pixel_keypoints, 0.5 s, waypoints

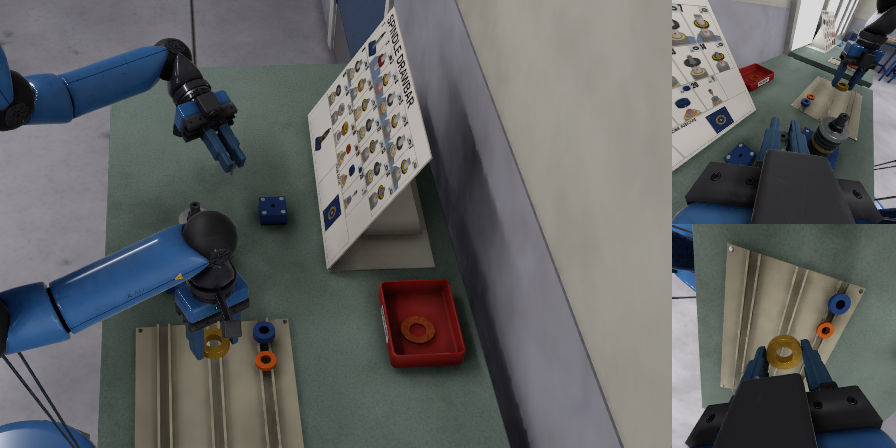R -183 175 1507, -6 70 72, 83 -36 42, 47. L -175 -108 1708, 52 81 -27, -82 37 -44, 14. Base. Camera 2175, 6 -70 -71

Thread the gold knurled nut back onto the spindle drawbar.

R371529506361628504386594507 L363322500391407502401401498 B500500500
